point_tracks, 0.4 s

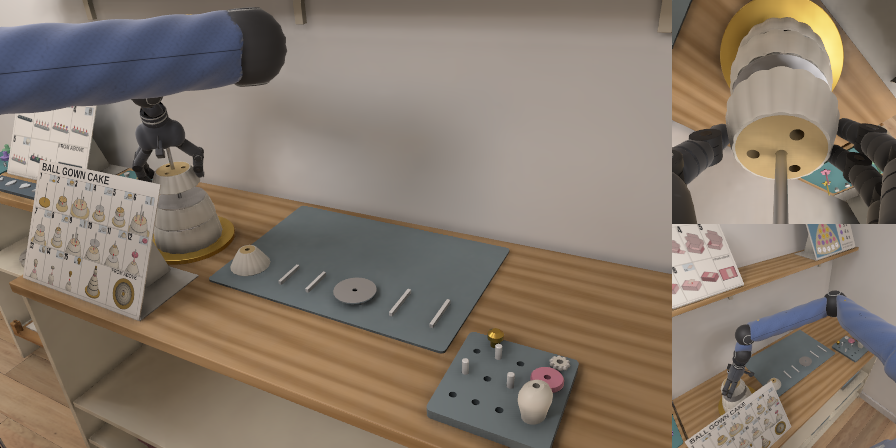R -411 -127 1524, 1 63 78, -99 12 -8, 100, tips 0 -65 177, 15 61 178, -15 55 178. Base. Camera 788, -10 -87 -49
0: (160.7, 137.4, 1.430)
1: (196.1, 169.9, 1.528)
2: (147.8, 175.3, 1.519)
3: (0.000, -0.065, 0.177)
4: (0.015, 0.061, 0.178)
5: (-0.015, 0.055, 0.178)
base: (0.000, 0.000, 0.000)

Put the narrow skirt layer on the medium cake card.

0: (163.4, 147.9, 1.444)
1: (195.3, 179.9, 1.541)
2: (153.4, 184.5, 1.533)
3: (0.000, -0.035, 0.175)
4: (0.015, 0.043, 0.177)
5: (-0.015, 0.031, 0.176)
